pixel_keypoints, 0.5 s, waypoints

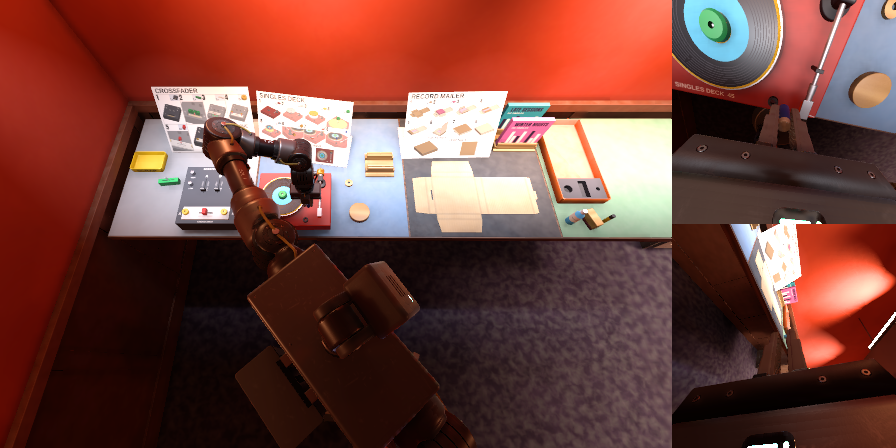R 255 431 1030, 43 -80 42, 2 -46 -89, 10. L -110 -81 1252, 1 41 91, 100 0 -1, 15. Base. Camera 1273, -1 -41 -91

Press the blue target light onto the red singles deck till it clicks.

R564753500576697500578696500 L464463527470484525465484525 B500500500
